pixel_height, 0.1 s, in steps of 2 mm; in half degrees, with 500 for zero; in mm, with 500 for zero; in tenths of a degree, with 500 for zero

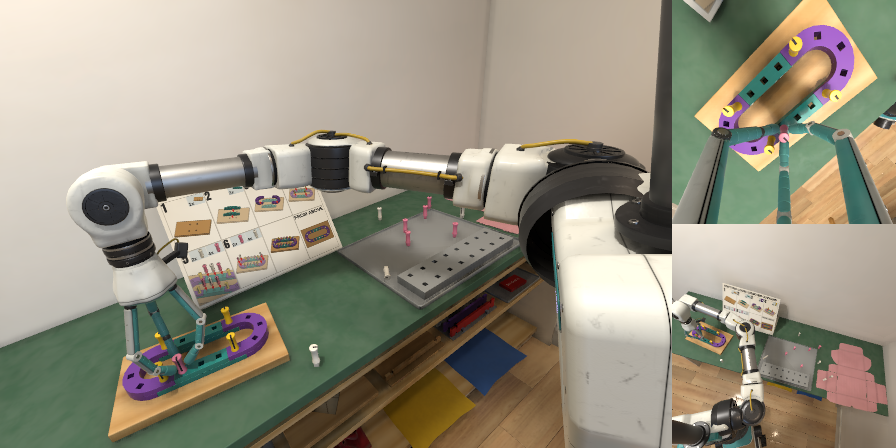R -316 405 369, -1 100 -3, 69 -1 -72, 17, tips 0 -15 199, 12 8 199, -13 8 199. Base. Camera 1271, -5 44 90, 99 11 0

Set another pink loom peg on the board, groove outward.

R177359433500500500504t500498500i502501500m500500500 B500500500
